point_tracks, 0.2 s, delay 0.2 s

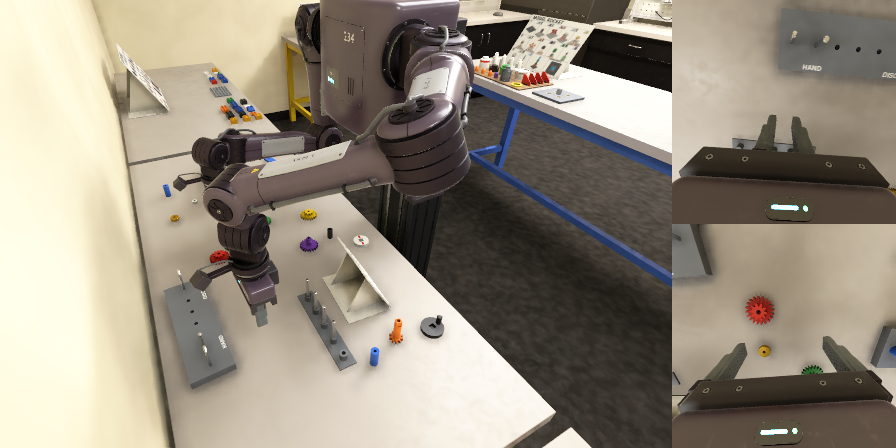R -303 -4 1032, 0 80 60, -50 -52 69, 110. L -152 177 740, -1 80 60, -50 -53 69, 22. Base. Camera 699, 0 -80 -60
0: (216.2, 183.8, 0.959)
1: (231.7, 234.5, 0.987)
2: (217.8, 209.7, 1.077)
10: (250.0, 269.0, 0.667)
11: (254.1, 306.1, 0.754)
12: (261.7, 320.8, 0.725)
base: (0.000, 0.000, 0.000)

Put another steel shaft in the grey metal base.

0: (216.3, 183.8, 0.959)
1: (231.8, 234.5, 0.987)
2: (217.9, 209.6, 1.077)
10: (294.9, 265.7, 0.675)
11: (294.2, 302.7, 0.762)
12: (303.3, 317.1, 0.733)
